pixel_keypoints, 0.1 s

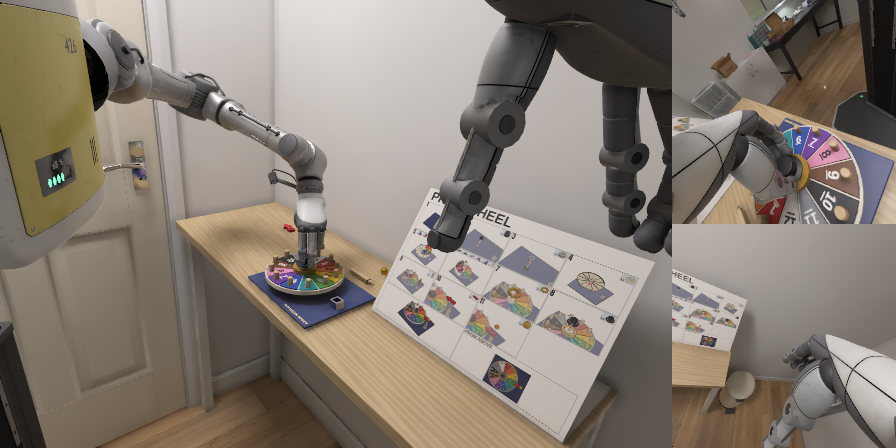R 118 -1 231, -5 92 38, 99 -1 17, 104, tips 9 -10 133, 25 112 135, 7 113 135, -11 113 131. L -74 76 966, -6 92 39, -20 -39 90, 32, tips 15 -27 134, 26 -74 135, 7 -78 135, -11 -45 63. Base. Camera 519, 5 -93 -38

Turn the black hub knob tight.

R772139499 L470476500461540497475554501t500502500i500498500m500500500r500501502 B500500500
